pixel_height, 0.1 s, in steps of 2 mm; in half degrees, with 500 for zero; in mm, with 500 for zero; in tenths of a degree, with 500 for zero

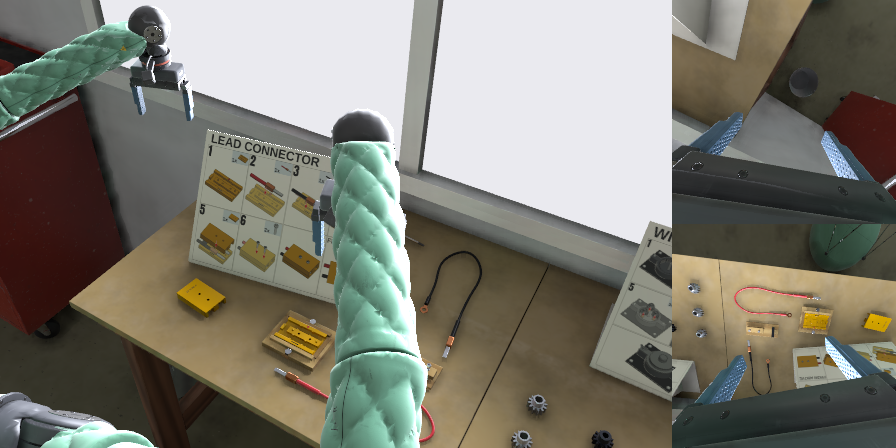R 42 679 720, 0 100 0, -98 0 21, 110. L -394 769 1295, 0 100 0, -98 0 21, 110. Base. Camera 1858, 1 65 76, 100 -1 0

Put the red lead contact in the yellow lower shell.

R356251590 L164111544500500500462
